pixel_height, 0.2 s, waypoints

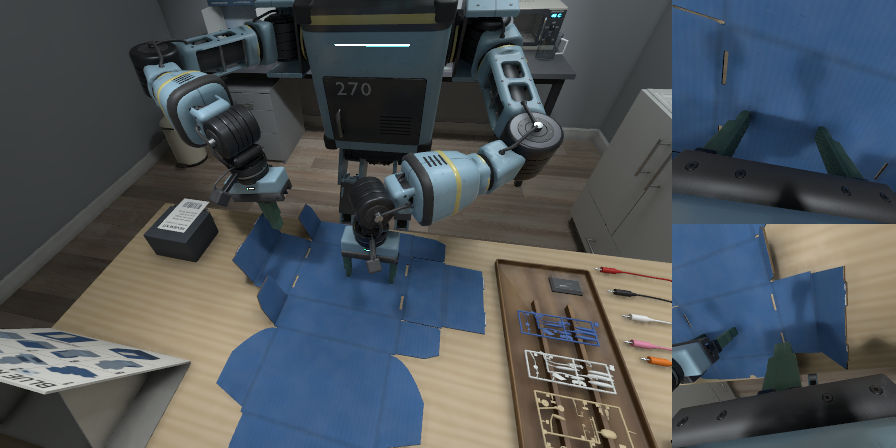R -155 463 489, 17 98 -5, -95 18 26, 0. L 37 587 439, 0 100 0, -97 0 24, 84. Base. Camera 602, -5 70 72, 100 7 0

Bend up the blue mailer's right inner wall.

R275222138501500500500 L369275005501500500500 B500500500
